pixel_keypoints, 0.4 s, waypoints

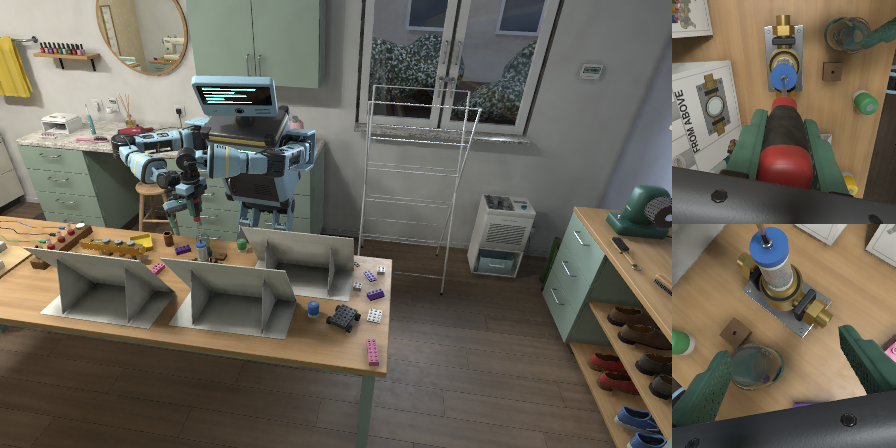R -613 12 1669, 36 93 7, -75 33 -58, 90. L -533 -51 1531, -3 86 51, 40 -46 80, 29. Base. Camera 1057, 3 -86 -52

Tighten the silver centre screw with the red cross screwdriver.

R341463500 L355437500362480489357480511
